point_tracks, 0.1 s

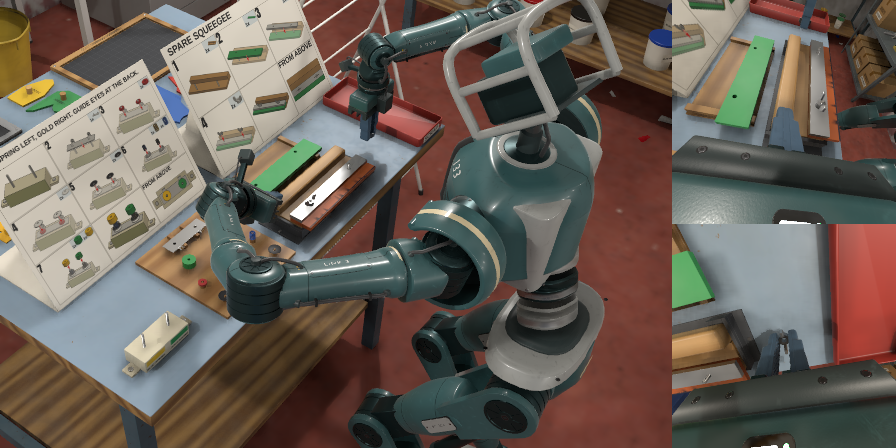R 71 -204 1918, -5 72 69, 57 -55 62, 14. L -122 -52 1725, 44 -7 90, 82 43 -37, 0. Base. Camera 1227, 5 -72 -69
0: (371.4, 86.3, 1.835)
1: (363.0, 134.9, 1.907)
2: (371.2, 127.6, 1.928)
10: (242.3, 199.7, 1.617)
11: (278.3, 198.9, 1.721)
12: (270.3, 194.7, 1.729)
base: (0.000, 0.000, 0.000)

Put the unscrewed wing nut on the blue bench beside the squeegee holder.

0: (370.8, 96.4, 1.856)
1: (364.0, 142.5, 1.933)
2: (368.8, 138.1, 1.945)
10: (242.4, 200.5, 1.619)
11: (278.4, 199.9, 1.723)
12: (270.4, 195.8, 1.730)
